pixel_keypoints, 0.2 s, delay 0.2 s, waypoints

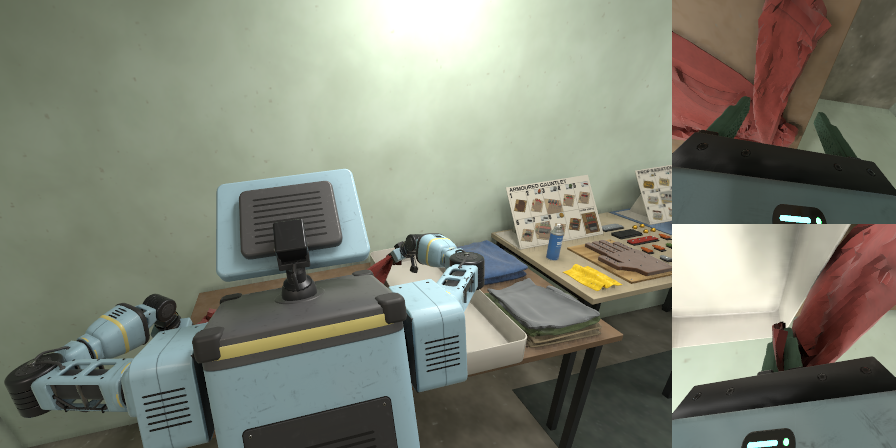R 252 161 1430, -30 42 85, -85 28 -44, 3. L -514 418 1093, 7 80 59, -99 13 -6, 90. Base. Camera 906, -9 -91 -40

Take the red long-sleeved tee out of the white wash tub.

R569538500557551498555553502 L335676459327724437363713445 B501499500
